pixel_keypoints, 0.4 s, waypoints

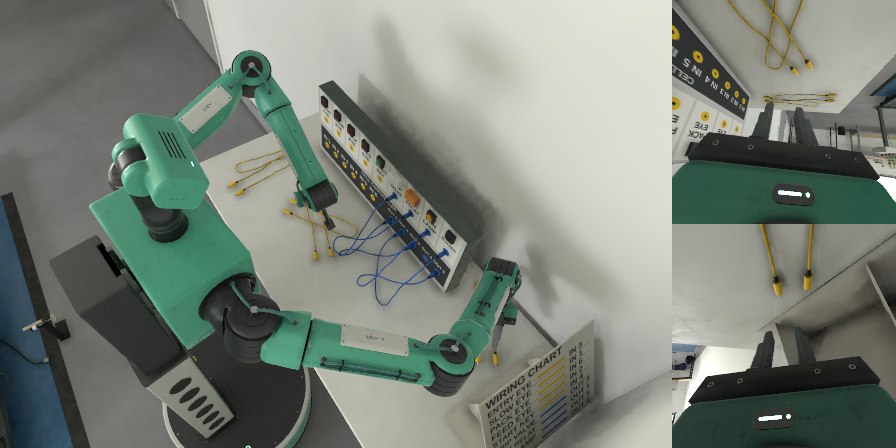R 415 327 1261, -9 96 27, 99 11 -7, 30. L -81 -91 1428, -20 -8 98, -95 24 -17, 31. Base. Camera 2127, 0 -57 -82

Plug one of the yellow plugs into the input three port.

R657616500 L472450560452462545464449552 B500500500
